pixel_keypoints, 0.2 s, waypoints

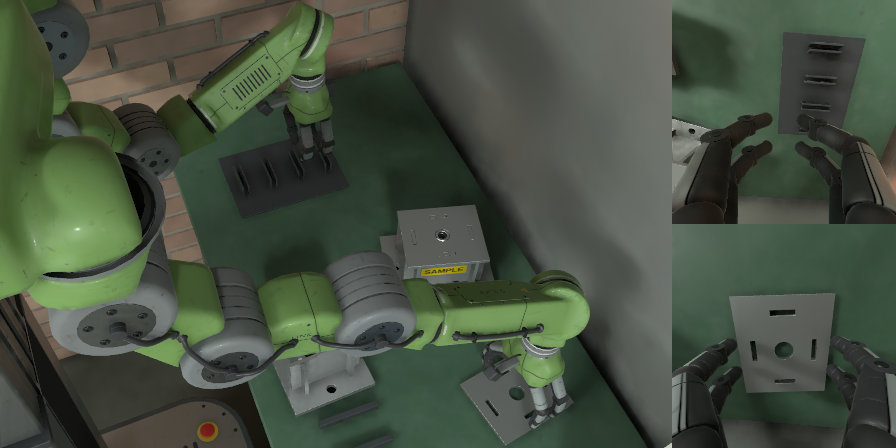R 294 260 1298, -1 60 80, -51 -69 51, 103, tips 18 -60 147, 18 60 146, -18 59 147, -18 -59 147. L -50 -145 1456, -1 60 80, -41 -73 55, 26, tips 18 21 146, 18 -21 147, -18 -21 147, -18 21 146. Base. Camera 1223, 1 -60 -80

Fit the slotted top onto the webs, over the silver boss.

R696692510705789511658702508t500500500i500500500m500500500r500500500 L471306500t500500500i500499500m500500500r500500500 B500500500
